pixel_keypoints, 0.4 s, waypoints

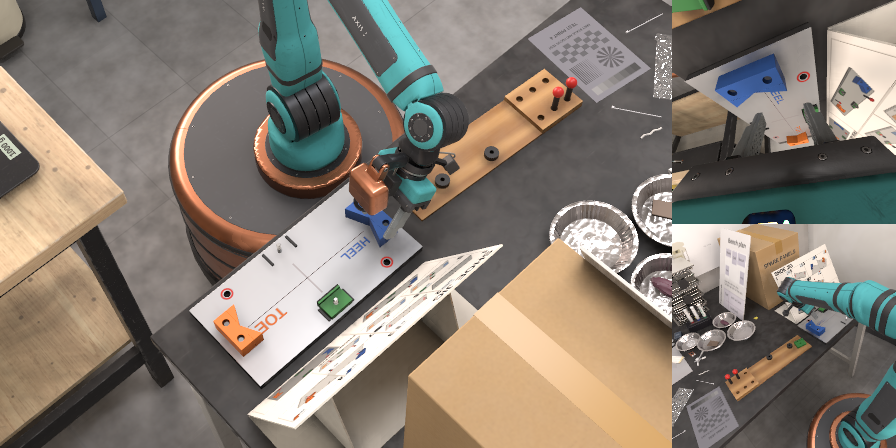R 77 -8 1665, -38 70 60, 58 69 -44, 54. Camera 1528, -4 -51 -86

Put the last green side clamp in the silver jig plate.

R611345540571393543592437543
